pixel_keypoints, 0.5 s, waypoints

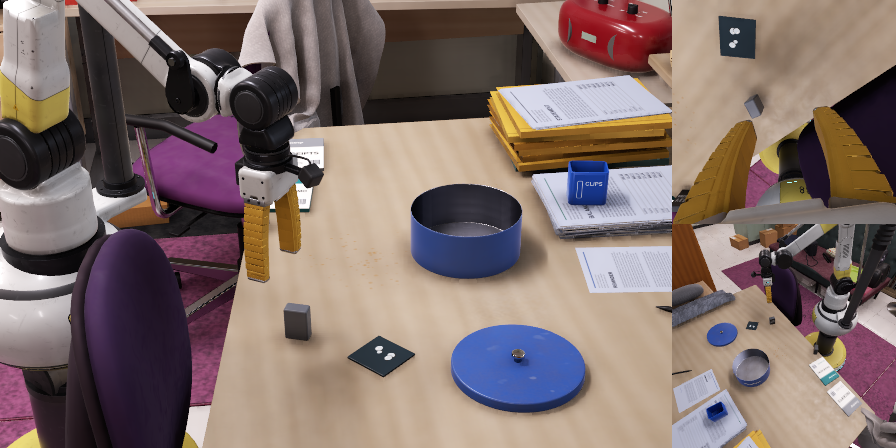R -90 57 1595, 3 87 48, -46 44 -77, 71. Camera 1007, -3 -87 -49

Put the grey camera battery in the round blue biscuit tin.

R457498562467578556453616564
